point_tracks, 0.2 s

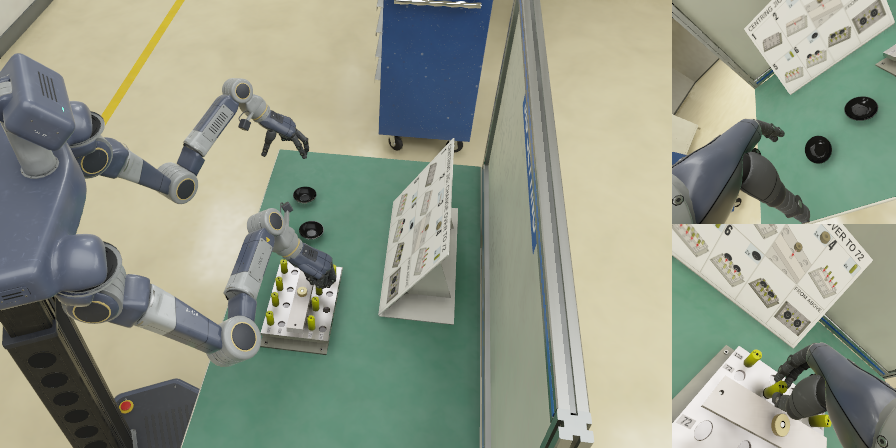R -46 146 1683, 2 70 72, 99 9 -11, 12, tips 15 34 125, 24 61 126, 6 60 126, -9 41 60, -21 40 54. L -150 -206 1921, 2 69 72, -100 -1 4, 96, tips 15 12 123, 23 -106 124, 6 -106 125, -10 -40 66, -21 -39 60. Base. Camera 1394, -2 -69 -72
0: (315.3, 248.7, 1.597)
1: (310.9, 279.4, 1.685)
2: (323.2, 280.7, 1.682)
3: (0.015, 0.034, 0.125)
4: (0.024, 0.061, 0.126)
5: (0.006, 0.060, 0.126)
6: (-0.009, 0.041, 0.060)
7: (-0.021, 0.040, 0.054)
10: (280.2, 119.1, 1.834)
11: (263.5, 152.1, 1.923)
12: (303.3, 152.4, 1.919)
13: (0.015, 0.012, 0.123)
14: (0.023, -0.106, 0.124)
15: (0.006, -0.106, 0.125)
16: (-0.010, -0.040, 0.066)
17: (-0.021, -0.039, 0.060)
base: (0.000, 0.000, 0.000)

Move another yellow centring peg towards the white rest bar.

0: (315.7, 248.8, 1.598)
1: (313.6, 279.8, 1.685)
2: (321.3, 280.6, 1.683)
3: (0.015, 0.041, 0.123)
4: (0.023, 0.058, 0.125)
5: (0.006, 0.056, 0.124)
6: (-0.010, 0.041, 0.060)
10: (280.2, 119.0, 1.834)
11: (263.5, 152.0, 1.923)
12: (303.2, 152.4, 1.919)
17: (-0.021, -0.039, 0.061)
